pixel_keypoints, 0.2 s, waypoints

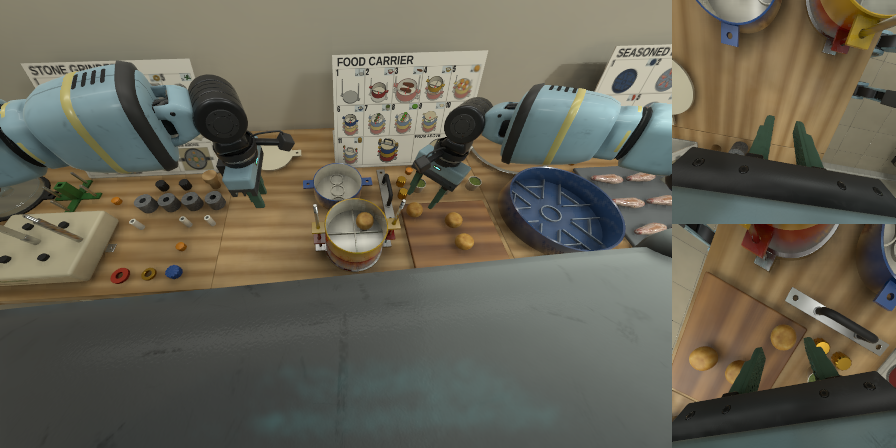R 228 -72 593, -13 61 78, -72 -60 35, 55. L -171 -62 506, 0 50 87, 5 87 -49, 27. Base. Head -6 60. Camera 556, 0 -50 -87

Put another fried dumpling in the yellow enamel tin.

R602415538593479533570455531 L404398500 B500500500 E501500
